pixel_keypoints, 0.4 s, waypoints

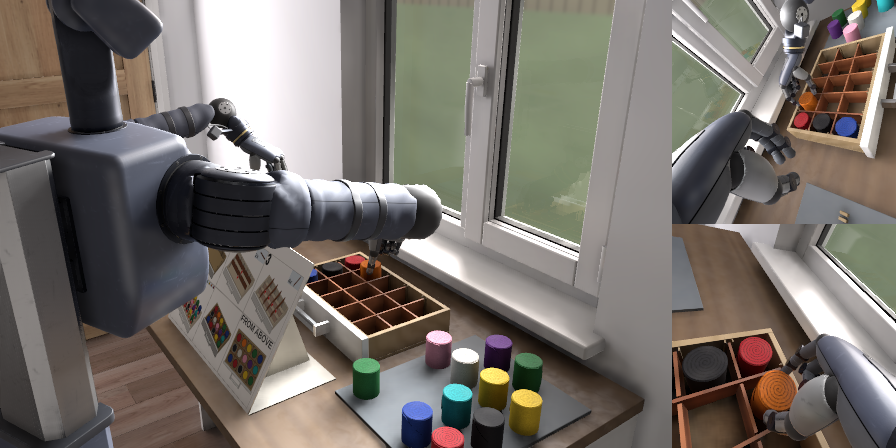R 89 96 1525, -23 87 43, 23 -38 90, 30, tips 15 16 125, 15 76 125, 6 45 63, -10 42 56, -22 42 51. L -162 -86 1563, 10 93 36, -97 1 24, 16, tips 15 -31 125, 24 -62 125, 7 -63 125, -10 -40 66, -21 -39 60. Camera 753, -2 -93 -38

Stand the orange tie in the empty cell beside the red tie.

R548494500534563505537553496t501513499i501488499r500500500l501500500 L428377500429447499440447500t500500500i500500500m500499501r500500500l500500500
